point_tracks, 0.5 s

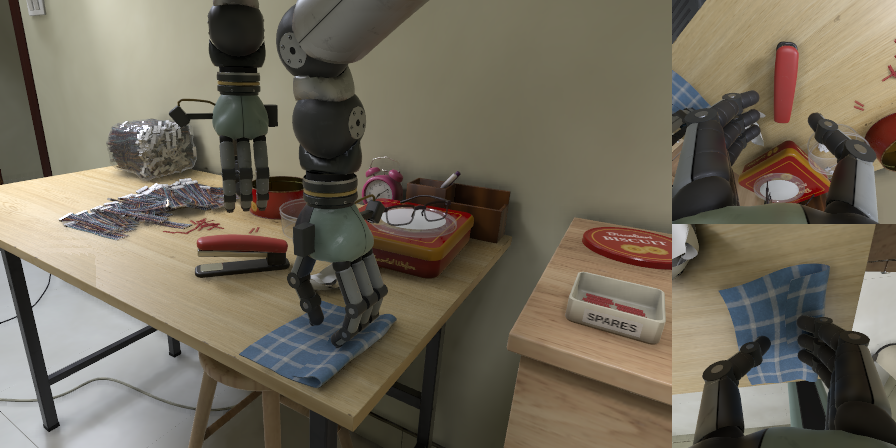R -4 114 541, 1 95 31, 81 17 -56, 31, tips 0 -25 145, 23 23 147, 0 24 147, -23 24 146. L -141 -47 686, -3 94 33, -27 -33 90, 56, tips 0 38 145, 23 -36 147, 0 -36 146, -23 -36 146. Camera 314, 2 -94 -33
0: (330.0, 223.1, 0.504)
1: (315.0, 311.8, 0.556)
2: (349.2, 323.9, 0.527)
3: (0.000, -0.025, 0.145)
4: (0.023, 0.023, 0.147)
5: (0.000, 0.024, 0.147)
6: (-0.023, 0.024, 0.146)
10: (239.1, 111.5, 0.646)
11: (240.4, 185.8, 0.720)
12: (244.9, 199.0, 0.651)
13: (0.000, 0.038, 0.145)
14: (0.023, -0.036, 0.147)
15: (0.000, -0.036, 0.146)
16: (-0.023, -0.036, 0.146)

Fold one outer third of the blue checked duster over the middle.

0: (328.6, 224.1, 0.506)
1: (310.5, 310.5, 0.560)
2: (345.1, 324.3, 0.531)
3: (0.000, -0.026, 0.145)
4: (0.023, 0.024, 0.147)
5: (0.000, 0.024, 0.146)
10: (239.3, 111.5, 0.646)
11: (240.5, 185.7, 0.720)
12: (245.0, 199.0, 0.651)
16: (-0.023, -0.037, 0.147)
